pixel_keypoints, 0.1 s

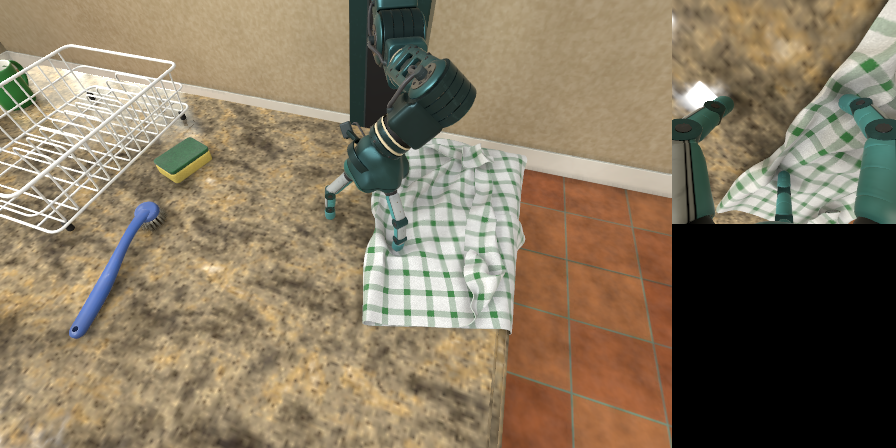R 63 -20 625, 1 62 79, 100 0 -1, 135, tips 0 -72 153, 67 39 152, -67 39 152. Camera 498, -4 -61 -79

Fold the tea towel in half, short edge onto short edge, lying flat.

R539407501487483500579482501t500495500i505503499m494503499
